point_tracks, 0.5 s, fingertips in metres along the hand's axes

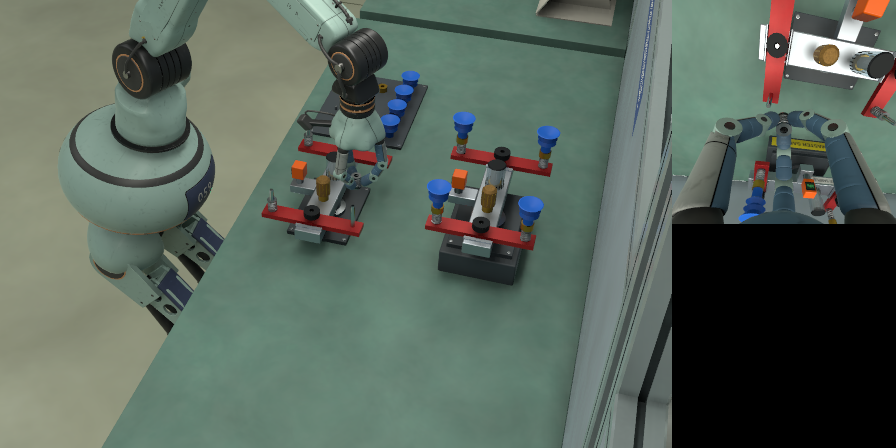R 37 -82 1688, 1 74 67, 61 -53 58, 12, tips 0 -15 146, 12 6 147, -12 7 146. Base. Camera 1230, -1 -75 -66
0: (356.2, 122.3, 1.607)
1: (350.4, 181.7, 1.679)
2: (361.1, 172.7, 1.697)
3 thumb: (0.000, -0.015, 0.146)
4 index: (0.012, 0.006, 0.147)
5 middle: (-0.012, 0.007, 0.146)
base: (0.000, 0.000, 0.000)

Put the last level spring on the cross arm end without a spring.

0: (351.1, 139.0, 1.603)
1: (347.1, 196.4, 1.677)
2: (354.0, 190.7, 1.689)
3 thumb: (0.000, -0.008, 0.143)
4 index: (0.000, -0.001, 0.140)
5 middle: (-0.002, 0.004, 0.142)
